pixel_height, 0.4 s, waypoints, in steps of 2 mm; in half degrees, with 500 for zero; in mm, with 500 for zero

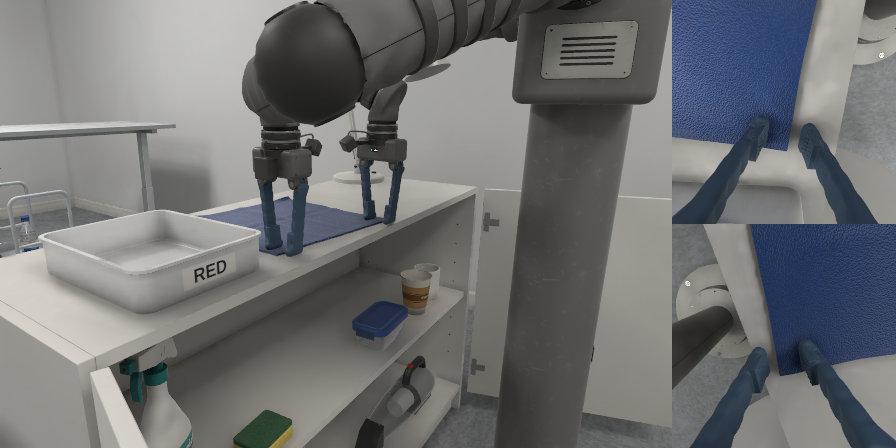R 94 237 959, 0 100 0, -75 0 66, 34. L -89 237 753, 0 100 1, 75 1 -66, 34. Camera 1035, 0 26 97, 100 0 0

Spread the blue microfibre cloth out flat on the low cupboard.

R378215398499500499466 L283243398499500499466
